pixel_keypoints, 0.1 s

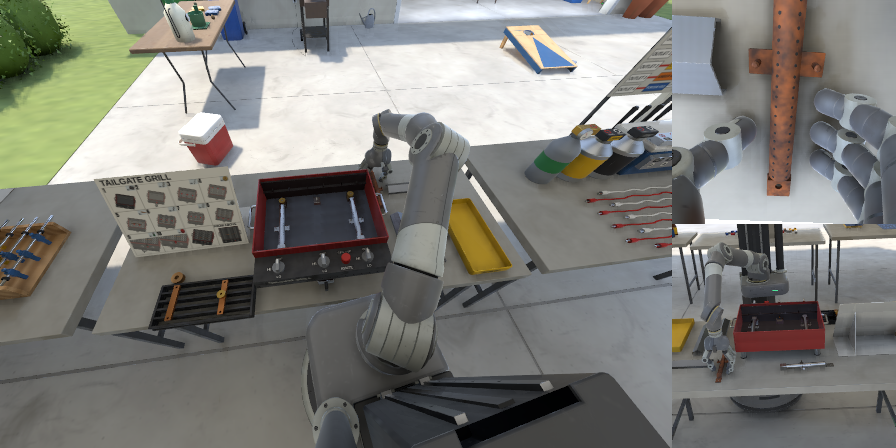R 181 -214 1066, 0 58 82, -99 11 -8, 47, tips 0 -36 176, 30 34 178, 0 33 178, -30 37 178. Base. Head -15 55. Camera 773, 0 -57 -82

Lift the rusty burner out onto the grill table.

R541401501541431500531432501t500511497i500494500m500494499r500494499 B500500500 E499500
